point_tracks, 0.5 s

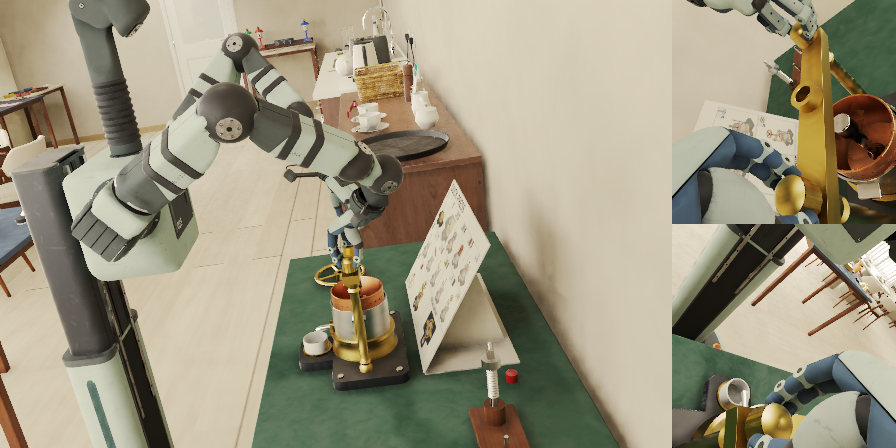R 24 72 1235, 15 93 34, -78 -10 62, 21, tips 14 23 104, 20 55 105, 5 57 105, -9 34 52. L 29 4 1427, 15 92 35, -58 -20 79, 21, tips 12 -23 104, 20 -57 105, 5 -56 105, -9 -34 52. Base. Camera 759, -15 -93 -34
0: (338.6, 201.3, 1.195)
1: (356.3, 262.3, 1.223)
2: (339.4, 259.3, 1.248)
3: (0.014, 0.023, 0.104)
4: (0.020, 0.055, 0.105)
5: (0.005, 0.057, 0.105)
6: (-0.009, 0.034, 0.052)
10: (340.0, 172.7, 1.385)
11: (342.7, 222.9, 1.443)
12: (353.9, 226.7, 1.410)
13: (0.012, -0.023, 0.104)
14: (0.020, -0.057, 0.105)
15: (0.005, -0.056, 0.105)
16: (-0.009, -0.034, 0.052)
base: (0.000, 0.000, 0.000)

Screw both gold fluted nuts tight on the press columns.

0: (338.6, 201.3, 1.193)
1: (347.6, 263.6, 1.222)
2: (348.8, 257.9, 1.246)
3: (0.015, 0.041, 0.097)
4: (0.018, 0.044, 0.102)
5: (0.005, 0.046, 0.101)
6: (-0.009, 0.035, 0.048)
10: (339.4, 172.7, 1.384)
11: (350.3, 222.6, 1.436)
12: (345.6, 227.2, 1.414)
13: (0.014, -0.040, 0.099)
14: (0.019, -0.046, 0.102)
15: (0.005, -0.047, 0.102)
16: (-0.009, -0.035, 0.049)
